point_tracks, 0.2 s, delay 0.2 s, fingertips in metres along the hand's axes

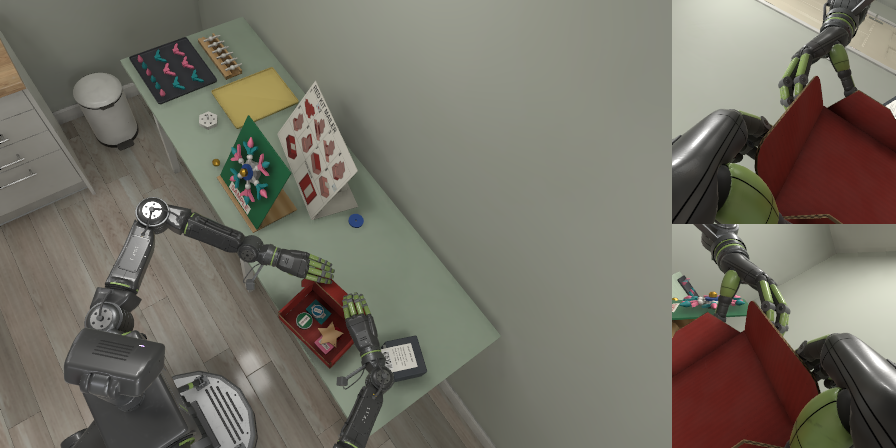R 54 261 1429, -3 -40 92, -41 -83 -38, 91, tips 14 -9 123, 21 97 126, 4 97 125, -13 97 122, -27 95 107. L -53 159 1471, 71 30 63, -63 -13 77, 87, tips 15 6 124, 21 -97 125, 4 -97 125, -13 -97 121, -28 -98 106. Base. Camera 2444, 10 -47 -88
0: (356.1, 335.5, 1.319)
1: (360.5, 324.8, 1.449)
2: (345.8, 296.3, 1.408)
3 thumb: (0.014, -0.009, 0.123)
4 index: (0.021, 0.097, 0.126)
5 middle: (0.004, 0.097, 0.125)
6 ring: (-0.013, 0.097, 0.122)
7 little: (-0.027, 0.095, 0.107)
10: (287.1, 265.6, 1.394)
11: (307.3, 271.4, 1.512)
12: (328.5, 278.7, 1.429)
13 thumb: (0.015, 0.006, 0.124)
14 index: (0.021, -0.097, 0.125)
15 middle: (0.004, -0.097, 0.125)
16 ring: (-0.013, -0.097, 0.121)
17 little: (-0.028, -0.098, 0.106)
base: (0.000, 0.000, 0.000)

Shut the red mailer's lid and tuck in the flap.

0: (352.5, 340.7, 1.320)
1: (356.4, 327.2, 1.450)
2: (339.9, 302.3, 1.408)
3 thumb: (0.018, -0.003, 0.124)
4 index: (0.021, 0.097, 0.125)
5 middle: (0.004, 0.098, 0.125)
7 little: (-0.028, 0.098, 0.105)
10: (282.5, 269.0, 1.398)
11: (304.9, 274.9, 1.511)
12: (323.0, 284.2, 1.430)
13 thumb: (0.018, -0.001, 0.125)
16 ring: (-0.012, -0.098, 0.122)
